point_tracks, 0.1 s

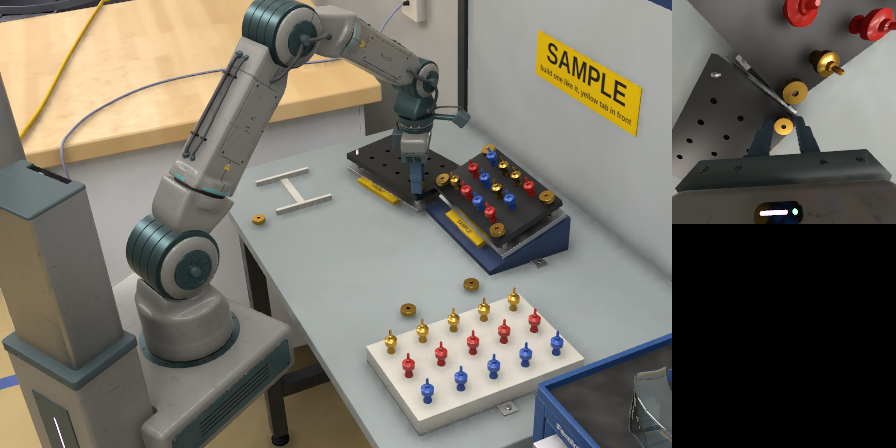R 159 -82 1772, 7 83 55, -17 55 -82, 32. Base. Camera 1782, -7 -83 -55
0: (415.3, 126.2, 1.706)
1: (418.1, 174.3, 1.793)
2: (415.4, 188.0, 1.751)
base: (0.000, 0.000, 0.000)

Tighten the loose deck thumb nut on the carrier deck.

0: (415.0, 126.3, 1.707)
1: (411.5, 175.1, 1.793)
2: (422.0, 187.4, 1.751)
